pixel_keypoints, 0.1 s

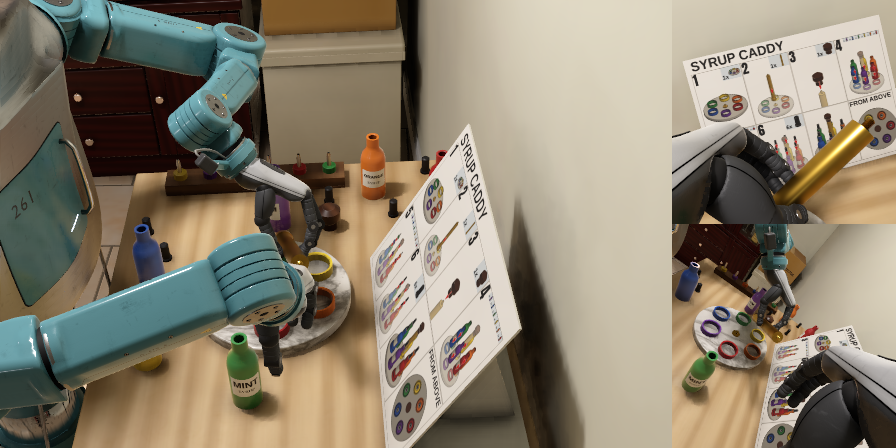R -56 133 1038, 4 77 64, 28 -62 73, 60, tips 15 9 124, 21 84 125, 4 84 125. L -66 36 1309, 9 97 20, -98 13 -15, 19, tips 15 -31 124, 22 -65 125, 4 -66 125. Base. Camera 1026, -4 -77 -64

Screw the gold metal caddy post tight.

R442556500438712498462634502t500500500i500499500m500499500 L442403510443528502460524501t501484495i499512496m500505498 B500500500
